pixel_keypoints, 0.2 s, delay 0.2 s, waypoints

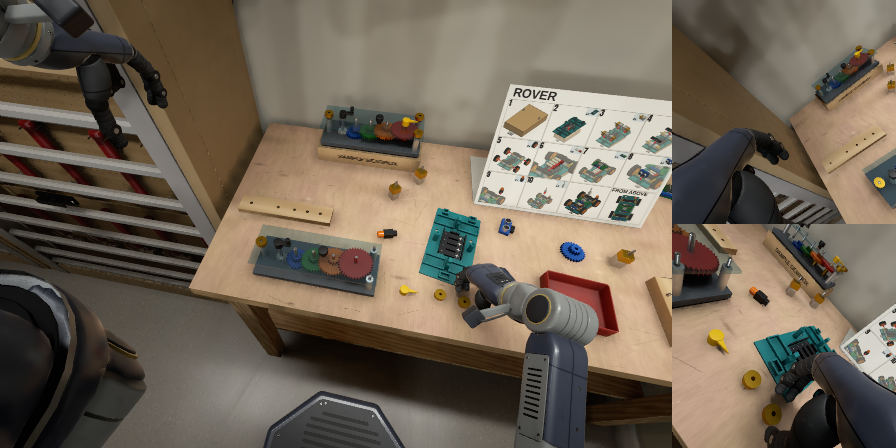R 282 159 680, 0 57 82, -14 -81 57, 36, tips 15 21 124, 24 72 126, 6 72 125, -10 40 66, -21 39 59. L -272 -148 437, 0 58 82, -21 80 -56, 76, tips 15 -1 124, 24 -89 126, 6 -93 125, -10 -40 66, -21 -39 60. Base. Head 12 55. Camera 685, 0 -57 -82

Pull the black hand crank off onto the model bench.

R668554411648617422636578426t500499500i500499500m501500500r500501499l500500500 L306276629336409629354369577t500481500i500513500m500520500r500500500l500500500 B500500500 E500500
